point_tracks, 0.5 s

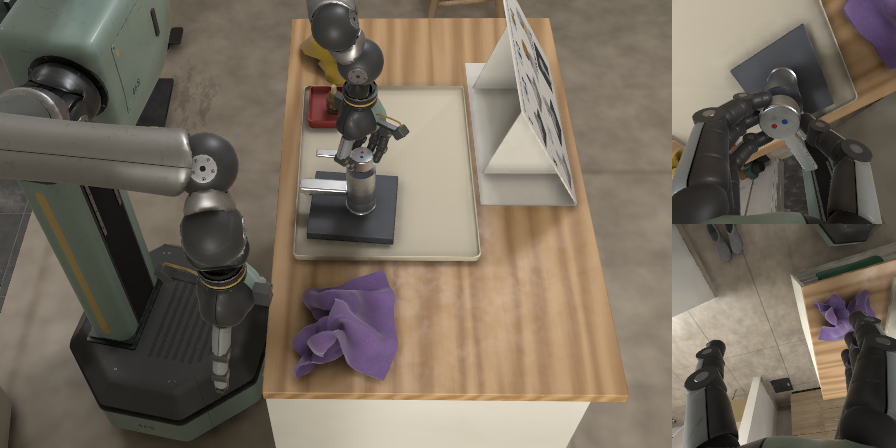R -136 150 1126, 2 60 80, 21 -78 58, 126, tips 0 -75 145, 23 74 147, 0 74 147, -23 74 147. L 44 -124 1513, 2 60 80, -63 63 -46, 37, tips 0 24 144, 23 -21 146, 0 -31 147, -23 -17 145. Base. Camera 1301, -2 -60 -80
0: (225.0, 285.1, 1.030)
1: (220.4, 379.5, 1.083)
2: (250.5, 288.0, 1.168)
3: (0.000, -0.075, 0.145)
4: (0.023, 0.074, 0.147)
5: (0.000, 0.074, 0.147)
6: (-0.023, 0.074, 0.147)
10: (358.9, 110.1, 1.417)
11: (349.1, 165.2, 1.500)
12: (368.1, 147.2, 1.526)
13: (0.000, 0.024, 0.144)
14: (0.023, -0.021, 0.146)
15: (0.000, -0.031, 0.147)
16: (-0.023, -0.017, 0.145)
base: (0.000, 0.000, 0.000)

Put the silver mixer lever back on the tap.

0: (225.3, 285.2, 1.030)
1: (220.6, 379.6, 1.083)
2: (250.7, 288.1, 1.168)
10: (358.9, 114.3, 1.425)
11: (351.7, 166.7, 1.511)
12: (365.6, 153.3, 1.530)
13: (0.000, 0.001, 0.135)
14: (0.023, -0.009, 0.142)
15: (0.000, -0.006, 0.140)
16: (-0.023, -0.011, 0.143)
